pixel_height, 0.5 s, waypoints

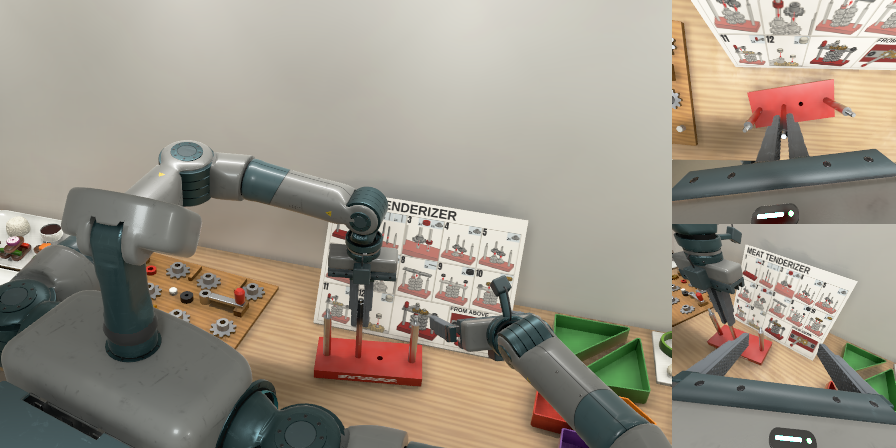R 270 941 1074, -14 54 83, 99 0 17, 128. L 74 1038 1180, 0 100 0, 100 0 -10, 12. Base. Camera 1169, 1 57 82, 100 -2 0

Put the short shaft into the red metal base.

R470318228 L359317132500501500522 B500500500
